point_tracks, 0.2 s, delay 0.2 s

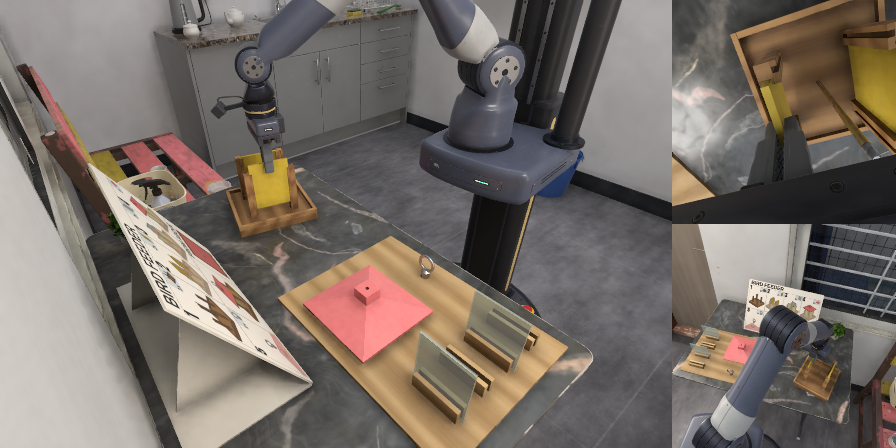R -154 -131 904, 4 82 57, -38 -51 77, 5. Base. Camera 545, -4 -82 -57
0: (259.8, 113.6, 0.836)
1: (268.7, 167.5, 0.895)
2: (266.0, 163.1, 0.914)
base: (0.000, 0.000, 0.000)

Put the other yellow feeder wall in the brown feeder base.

0: (260.7, 118.1, 0.841)
1: (269.2, 171.0, 0.901)
2: (267.0, 167.5, 0.917)
